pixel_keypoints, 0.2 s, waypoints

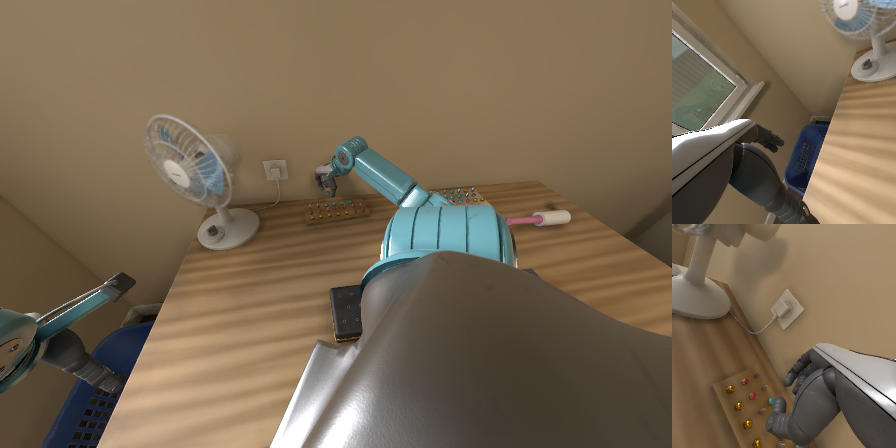R -36 -107 788, -4 71 70, -56 -59 57, 10, tips 17 29 106, 17 65 107, 6 43 74. L -335 185 299, 0 75 67, 93 25 -28, 96, tips 15 12 123, 21 -106 124, 4 -106 125. Base. Head -68 42. Camera 562, 0 -75 -67

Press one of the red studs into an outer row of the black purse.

R496409509496457512494452506t500500500i500500500m500500499 L156645501276736500222680501 B500500500 E501500
